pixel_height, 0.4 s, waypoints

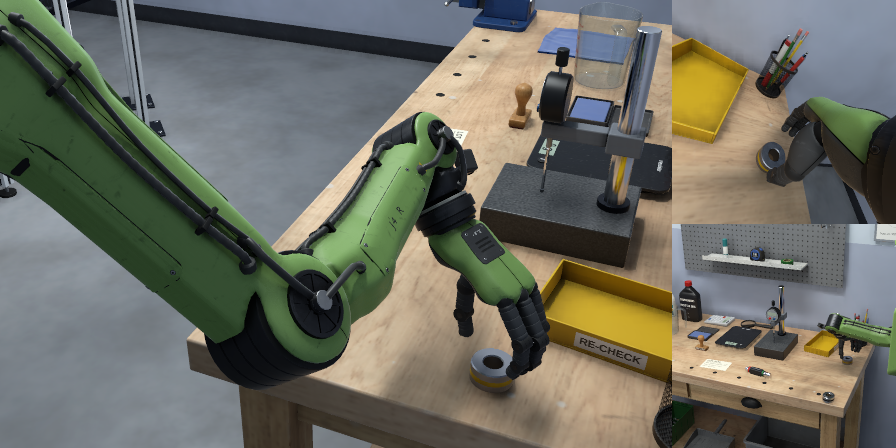R 172 552 660, 5 100 -7, 67 -8 -74, 67, tips 15 6 124, 21 88 126, 4 88 125, -12 89 122. Camera 605, 0 52 85, 100 0 0

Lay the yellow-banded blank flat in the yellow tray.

R491366017503520502501t500499500i500500500m500500500r500500500
